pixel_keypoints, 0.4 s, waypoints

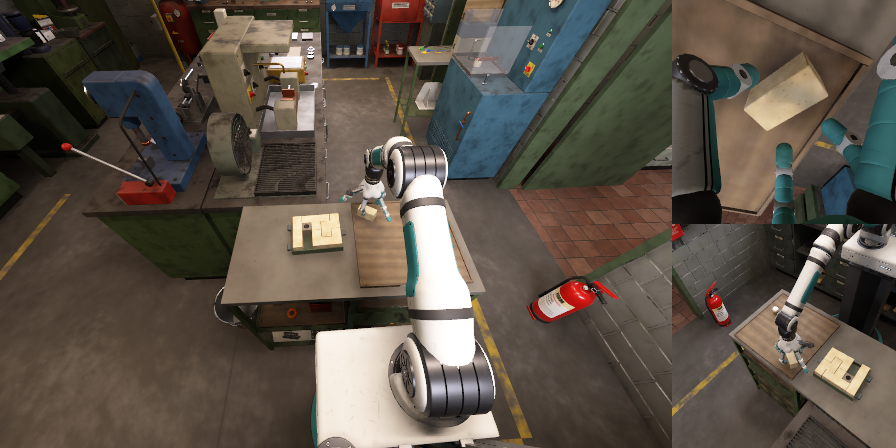R 140 -80 1084, -1 61 80, 49 -69 53, 75, tips 0 -46 147, 112 -37 130, 27 37 147, -27 37 147, -109 -35 133. Base. Camera 893, 0 -61 -80

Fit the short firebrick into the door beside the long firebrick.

R533449523526487525534469517t500501500i501500499m500500500r501499500l497499496 B500500500
